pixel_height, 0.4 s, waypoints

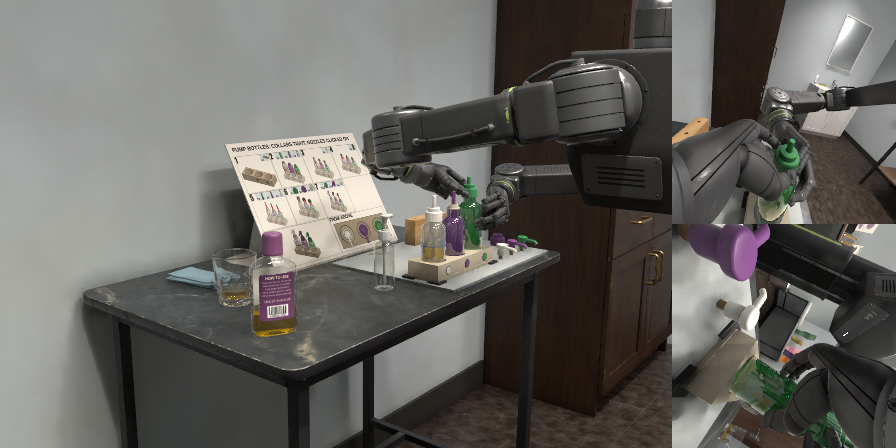R 291 300 1460, -87 32 -37, 39 0 -92, 42, tips 12 9 104, 18 64 105, 4 63 105, -8 36 48, -19 34 44. L 276 235 1457, 75 53 -40, -47 0 -88, 10, tips 12 -30 102, 12 -68 103, 5 -37 53, -9 -36 47, -18 -35 42. Base. Camera 397, 0 20 98, 100 1 0

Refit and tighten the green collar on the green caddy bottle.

R472222097500533500486t500525495i501489498m502492498r500502497l500501499 L466192161500500500490t506465477i511558463m500500500r500501500l500500500 B500500500
